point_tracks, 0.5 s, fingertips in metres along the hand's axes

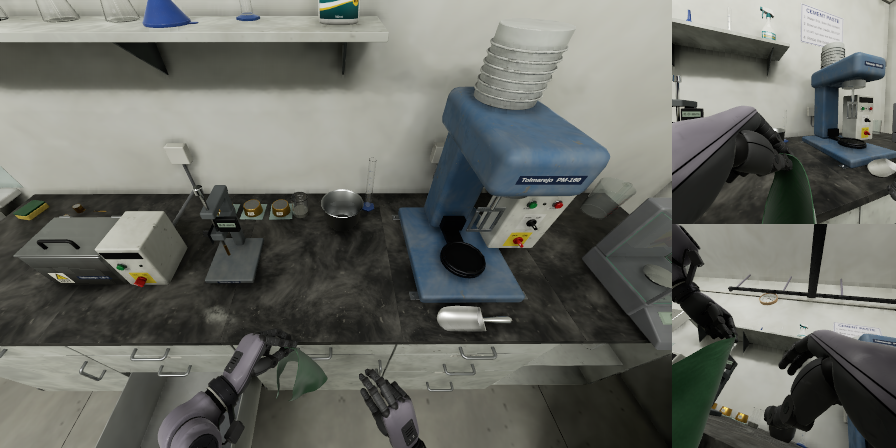R 70 381 613, -57 -42 71, 0 -86 -51, 55, tips 15 12 124, 24 81 125, 5 82 125, -11 40 66, -27 38 59. L -104 278 587, 72 15 68, 0 97 -22, 0, tips 13 -46 124, 21 -52 126, 5 -53 126, -12 -43 55, -28 -40 51. Base. Head 0 46. Camera 1625, 0 -70 -72
0: (403.2, 435.5, 0.528)
1: (364.0, 393.1, 0.632)
2: (365.7, 375.8, 0.594)
3 thumb: (0.015, 0.012, 0.124)
4 index: (0.024, 0.081, 0.125)
5 middle: (0.005, 0.082, 0.125)
6 ring: (-0.011, 0.040, 0.066)
7 little: (-0.027, 0.038, 0.059)
10: (237.1, 356.8, 0.505)
11: (288.7, 351.1, 0.584)
12: (289.0, 341.5, 0.589)
13 thumb: (0.013, -0.046, 0.124)
14 index: (0.021, -0.052, 0.126)
15 middle: (0.005, -0.053, 0.126)
16 ring: (-0.012, -0.043, 0.055)
17 little: (-0.028, -0.040, 0.051)
base: (0.000, 0.000, 0.000)
head: (0.001, 0.799)

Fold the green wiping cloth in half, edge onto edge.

0: (403.2, 435.5, 0.528)
1: (364.0, 393.2, 0.632)
2: (365.7, 375.8, 0.594)
6 ring: (-0.012, 0.040, 0.066)
13 thumb: (0.022, -0.089, 0.097)
14 index: (0.019, -0.025, 0.112)
15 middle: (0.005, -0.031, 0.111)
16 ring: (-0.012, -0.043, 0.056)
17 little: (-0.027, -0.040, 0.051)
